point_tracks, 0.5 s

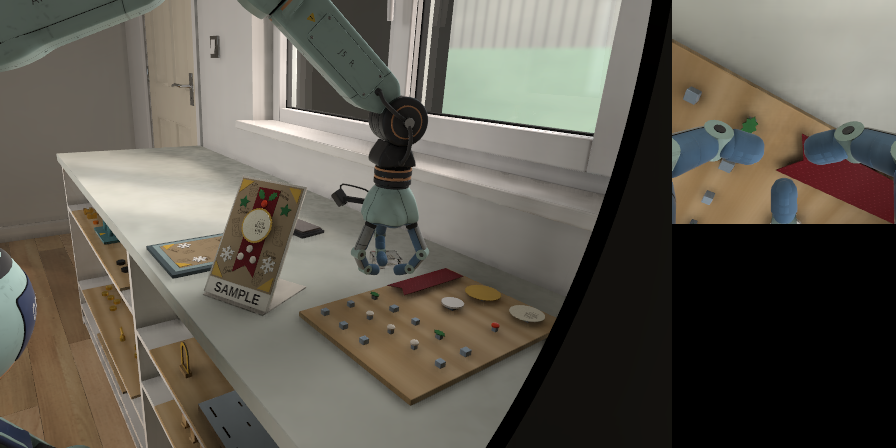R 82 79 811, -4 95 31, 81 -15 57, 30, tips 0 -23 132, 20 12 133, -20 11 133. Base. Camera 373, 4 -95 -31
0: (389.4, 201.4, 0.773)
1: (372.5, 272.9, 0.796)
2: (394.6, 266.8, 0.825)
3: (0.000, -0.023, 0.132)
4: (0.020, 0.012, 0.133)
5: (-0.020, 0.011, 0.133)
base: (0.000, 0.000, 0.000)

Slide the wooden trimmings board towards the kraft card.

0: (379.1, 220.9, 0.665)
1: (360.0, 303.1, 0.688)
2: (386.0, 294.9, 0.716)
3: (0.000, -0.022, 0.133)
